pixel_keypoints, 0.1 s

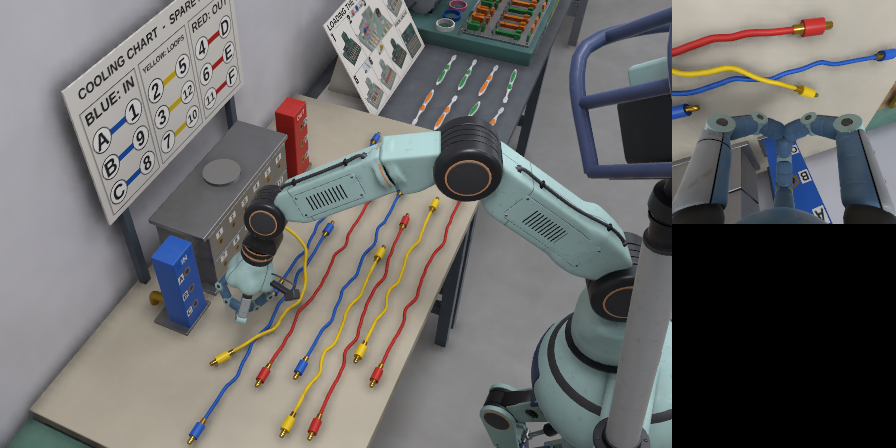R -185 173 1325, -28 77 57, -82 11 -56, 0, tips 0 -8 126, 7 4 125, -7 4 124. Base. Camera 2014, -1 -69 -72

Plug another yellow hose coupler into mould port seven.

R409590490406656493388665483t500490506i508505507m492505508 B500500500
